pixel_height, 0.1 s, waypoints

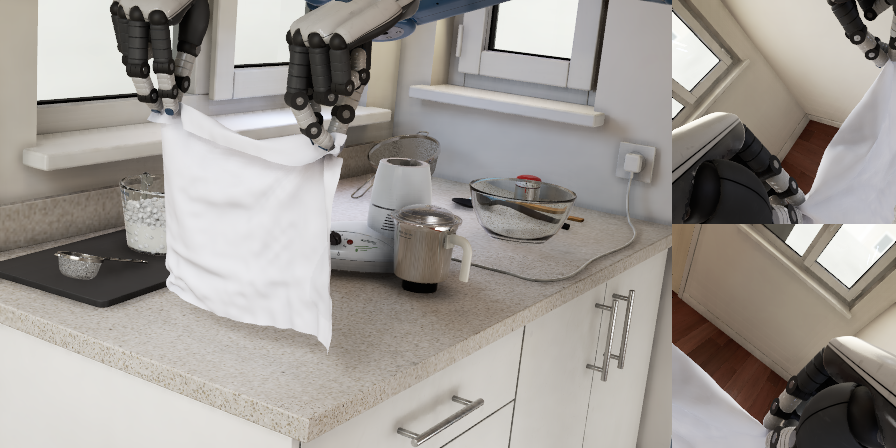R -213 204 1438, 0 100 0, -53 0 -85, 0, tips 21 56 178, 34 72 178, 9 72 179, -15 61 80, -31 59 72. L 4 205 1276, 0 100 0, 89 0 45, 0, tips 21 -55 178, 34 -71 178, 9 -73 179, -14 -61 79, -31 -60 72. Camera 532, 2 24 97, 100 -8 0

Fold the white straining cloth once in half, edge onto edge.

R166096329501501500500t501515495i499496499m499494497r500500500l501500500 L325129328500501500500t501485496i498506498m499507496r500500500l501500500
